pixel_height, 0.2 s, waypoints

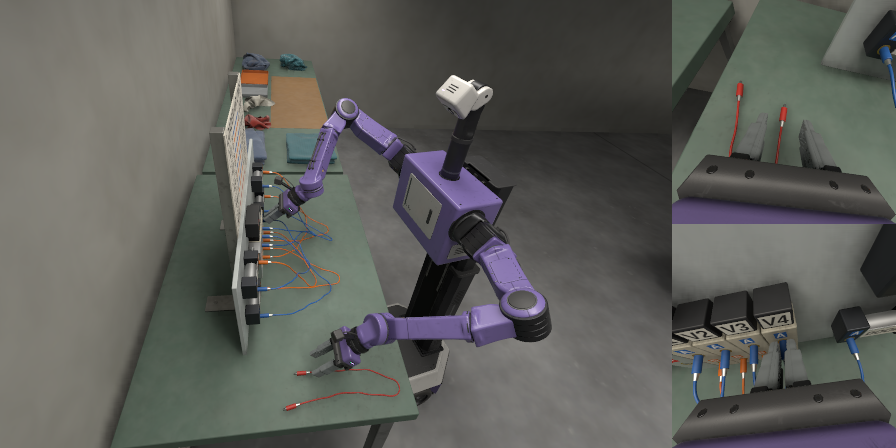R -182 812 995, -73 68 -10, -13 0 99, 10. L 23 899 486, -74 66 -12, -16 0 99, 45. Base. Camera 954, 5 64 77, 100 -8 0

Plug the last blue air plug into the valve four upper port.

R267217141500500501490 L316362053500500499500 B500500500
